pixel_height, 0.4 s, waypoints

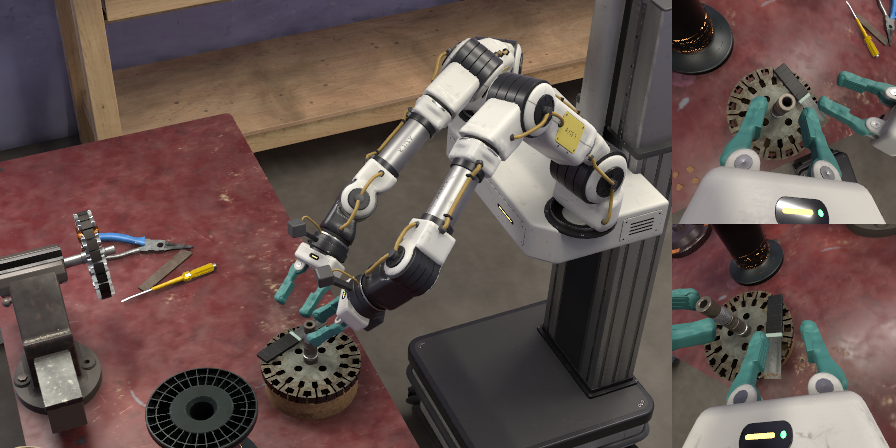R -78 1239 1316, -52 55 -65, -78 0 62, 36. L -36 1210 1231, -70 70 11, 15 -1 99, 36. Camera 1347, -1 63 77, 100 1 0

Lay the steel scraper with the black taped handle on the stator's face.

R302260134501500499536 L352305187500500500515
